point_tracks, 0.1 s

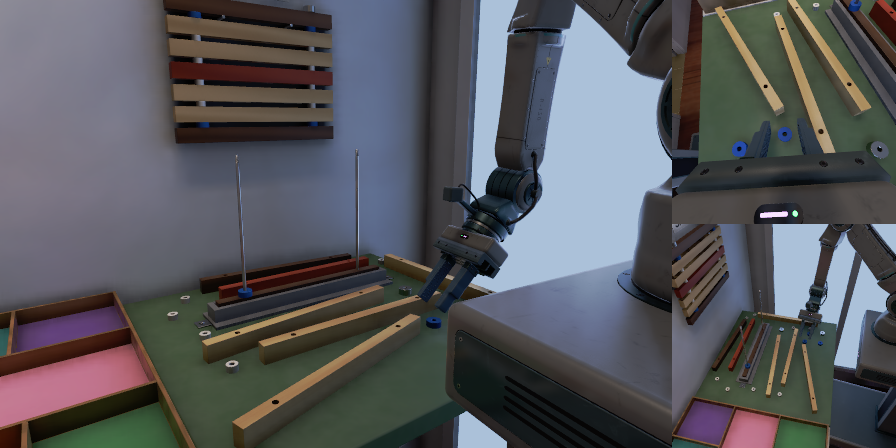R 158 118 708, -61 79 -10, -40 -19 90, 38. Base. Camera 315, -1 -98 -21
0: (476.8, 237.4, 0.721)
1: (445.0, 303.4, 0.682)
2: (423.3, 291.1, 0.734)
base: (0.000, 0.000, 0.000)

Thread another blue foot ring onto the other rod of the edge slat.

0: (476.5, 246.8, 0.724)
1: (444.8, 313.1, 0.686)
2: (423.2, 300.1, 0.738)
